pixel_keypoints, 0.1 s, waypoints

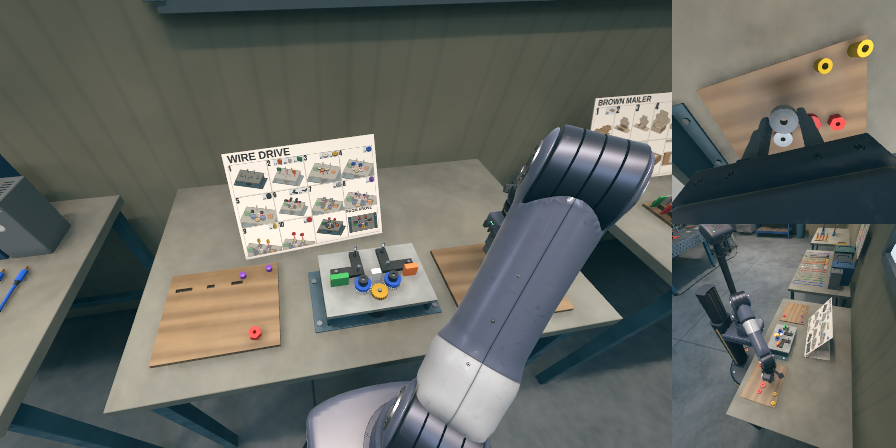R 428 64 770, 0 70 72, 99 -12 11, 39. Base. Head -10 46. Camera 677, 0 -70 -72

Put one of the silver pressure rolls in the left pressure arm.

R648483454627534462634533456 E498500
